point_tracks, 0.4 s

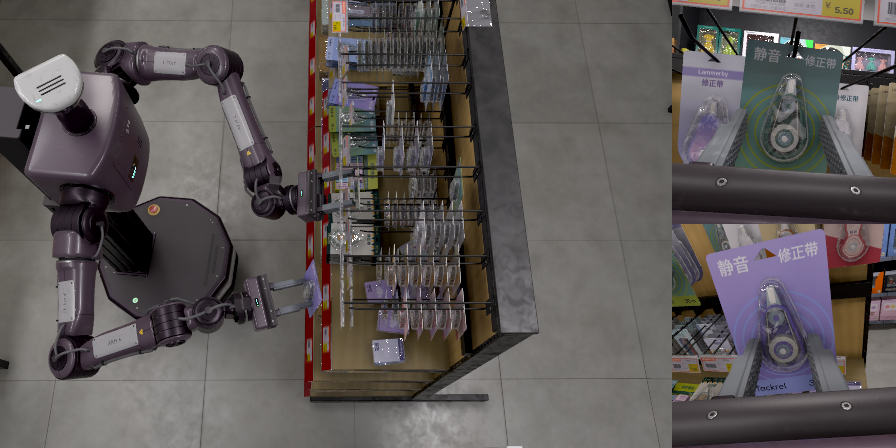R -71 152 1307, 94 -19 28, 26 94 -24, 40. L 29 -80 1340, 91 -16 -39, 1 93 -37, 64. Base. Camera 2490, 2 -37 -93
0: (248.7, 304.7, 1.273)
1: (299.3, 279.3, 1.314)
2: (306.0, 305.7, 1.300)
10: (300.7, 197.0, 1.387)
11: (348.3, 204.5, 1.324)
12: (347.7, 170.6, 1.355)
base: (0.000, 0.000, 0.000)

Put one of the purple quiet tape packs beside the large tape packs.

0: (248.9, 305.2, 1.274)
1: (299.9, 281.2, 1.314)
2: (305.8, 304.7, 1.301)
10: (291.8, 198.6, 1.397)
11: (338.7, 206.6, 1.335)
12: (338.5, 172.7, 1.366)
